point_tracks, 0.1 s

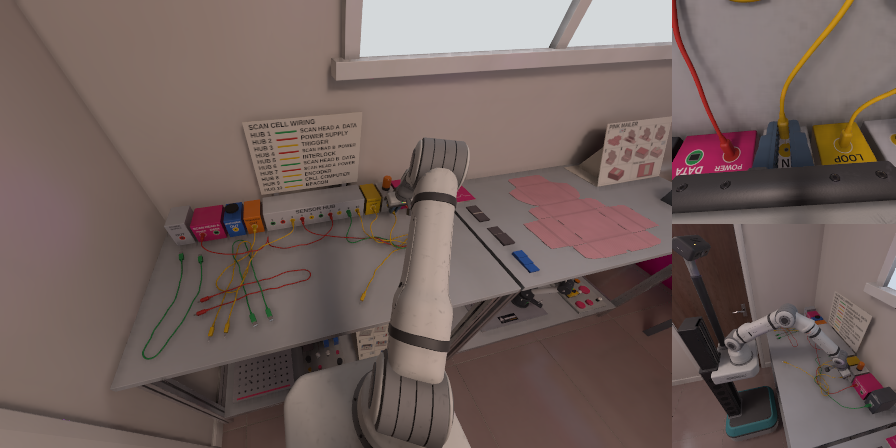R 246 -60 1030, -9 41 91, -97 16 -17, 11. Base. Camera 727, 0 -72 -70
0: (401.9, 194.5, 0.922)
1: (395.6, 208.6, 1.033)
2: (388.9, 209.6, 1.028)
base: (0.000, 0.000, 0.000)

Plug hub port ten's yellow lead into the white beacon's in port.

0: (401.5, 194.3, 0.923)
1: (394.2, 208.5, 1.033)
2: (389.8, 209.2, 1.030)
